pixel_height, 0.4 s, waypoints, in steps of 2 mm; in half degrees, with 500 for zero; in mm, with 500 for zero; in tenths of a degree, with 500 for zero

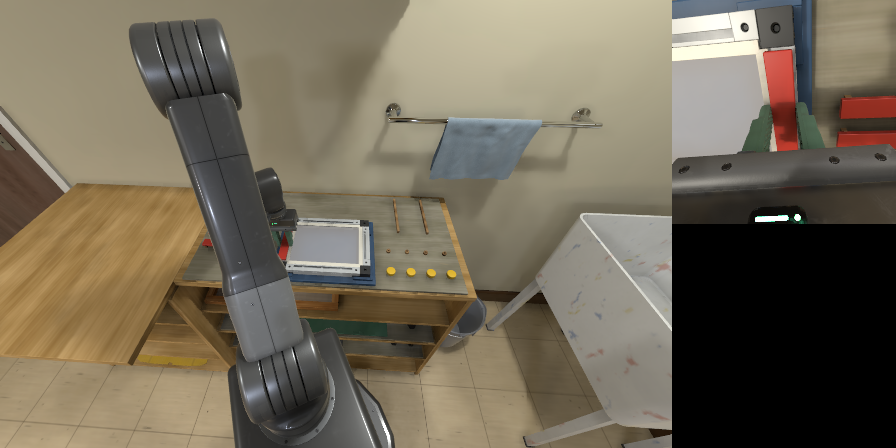R -161 647 547, 9 100 0, -99 9 6, 25. Base. Camera 1486, 0 72 69, 100 0 0

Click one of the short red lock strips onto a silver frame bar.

R284241419500500500510 B500500500
